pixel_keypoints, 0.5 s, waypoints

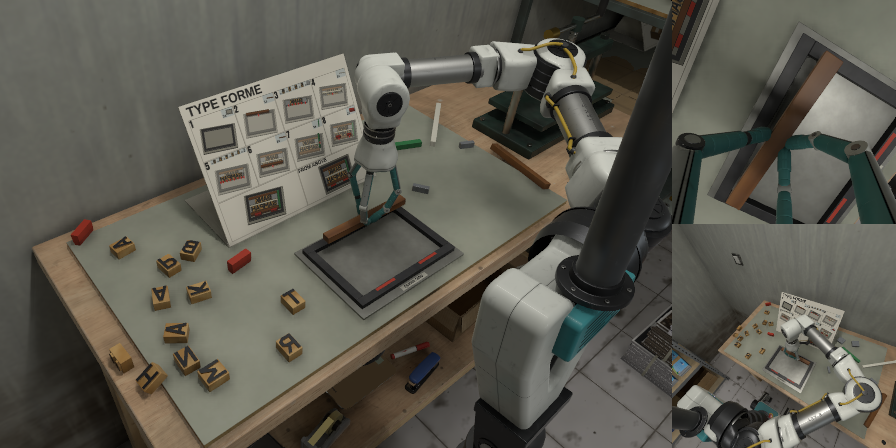R 69 -14 1186, -5 74 67, 63 54 -55, 13, tips 0 -22 199, 4 5 198, -8 5 197. Base. Camera 854, 5 -74 -67

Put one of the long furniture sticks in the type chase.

R525431500517495497523502503t500517495i499485497m500490499 B500500500
